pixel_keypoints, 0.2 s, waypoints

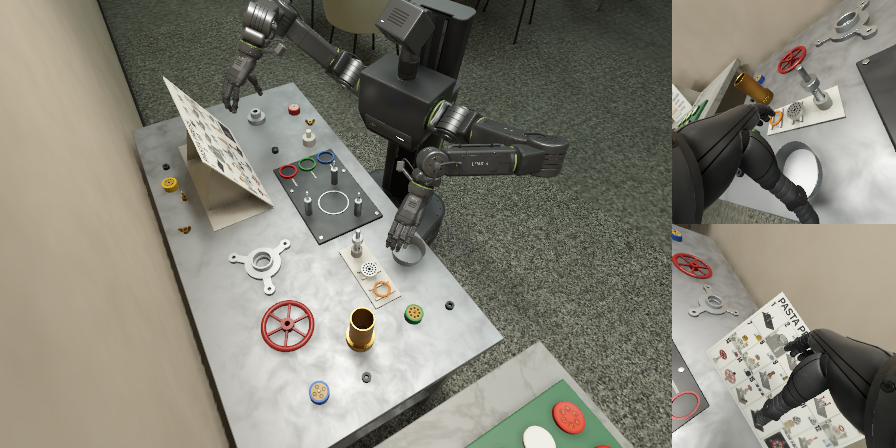R -245 -339 1044, 0 60 80, -64 61 -46, 81, tips 13 -10 103, 18 89 104, 3 89 105, -11 90 102, -24 88 86. L 175 15 1023, 0 60 80, 53 -68 51, 81, tips 13 29 91, 18 -109 91, 3 -109 92, -11 -109 89, -25 -104 71. Base. Camera 916, 0 -60 -80

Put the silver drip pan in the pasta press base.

R401254500424303500397328500 L578479501578501501562541501t500495503i500503502m500502501r500501501l501500501
